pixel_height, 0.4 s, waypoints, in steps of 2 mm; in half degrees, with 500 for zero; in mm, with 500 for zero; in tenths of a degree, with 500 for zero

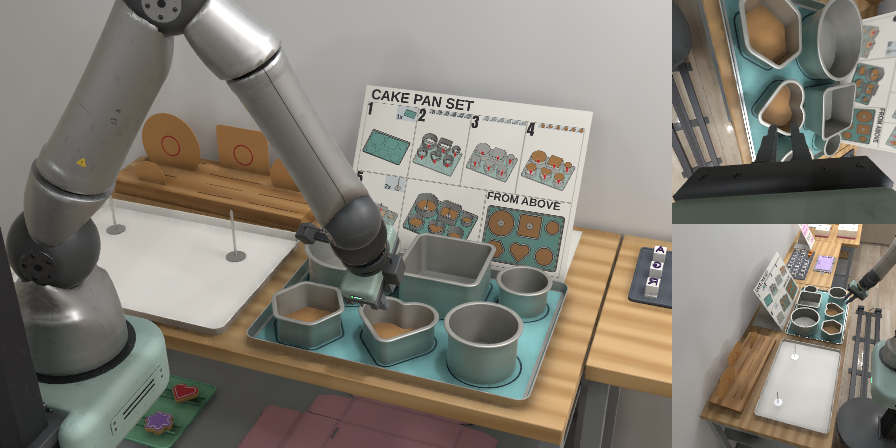R 45 763 1139, 20 85 49, 32 -53 78, 18. Base. Camera 1736, -2 49 87, 100 3 0

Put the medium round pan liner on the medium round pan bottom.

R381290487500495499500 B500500500
